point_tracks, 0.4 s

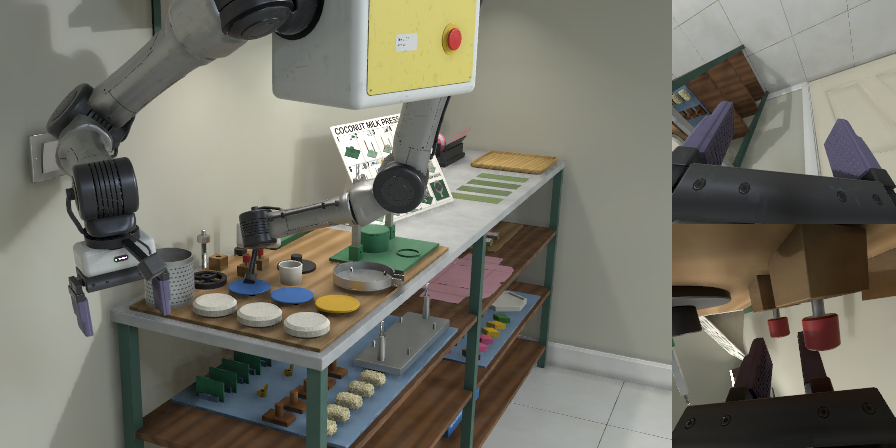R -175 37 1981, -7 15 99, -100 0 -7, 30. L -282 118 1155, 6 94 33, -86 21 -46, 94. Base. Camera 668, 2 -96 -28
0: (257.4, 231.7, 1.863)
1: (269.4, 239.0, 1.983)
2: (247.6, 239.0, 1.980)
10: (110.2, 227.0, 1.115)
11: (80.5, 323.1, 1.129)
12: (163.9, 300.7, 1.181)
base: (0.000, 0.000, 0.000)

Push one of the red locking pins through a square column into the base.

0: (257.7, 237.9, 1.866)
1: (269.6, 245.0, 1.986)
2: (247.8, 245.0, 1.983)
10: (110.0, 227.0, 1.115)
11: (80.3, 323.0, 1.129)
12: (163.8, 300.6, 1.181)
